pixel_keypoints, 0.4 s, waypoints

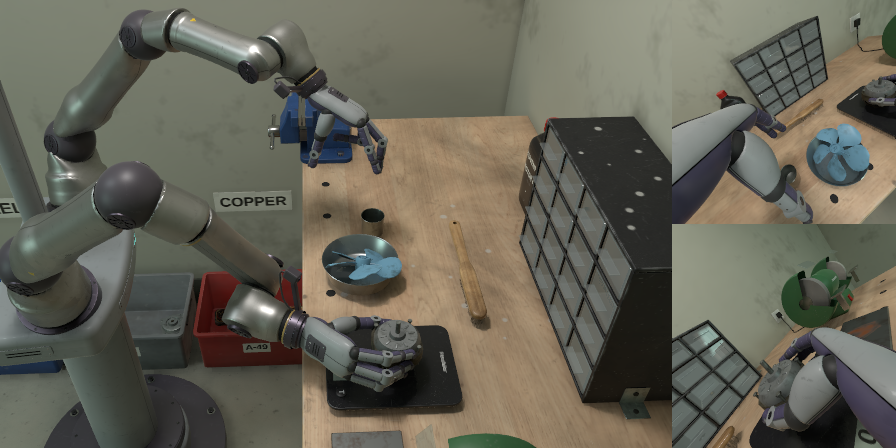R 97 192 1060, 94 -1 35, 30 52 -80, 71, tips 17 8 137, 26 94 138, 6 97 138, -15 92 134. L 18 -117 1248, 2 89 45, -98 -7 17, 106, tips 16 12 136, 28 -115 137, 5 -116 138, -11 -30 88. Camera 896, 0 -77 -63

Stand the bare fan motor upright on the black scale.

R489684503549653497566699508t505541492i500478498m500486498r498495499 L487283506459366519521371517t500500500i500499500m500500500r500500500
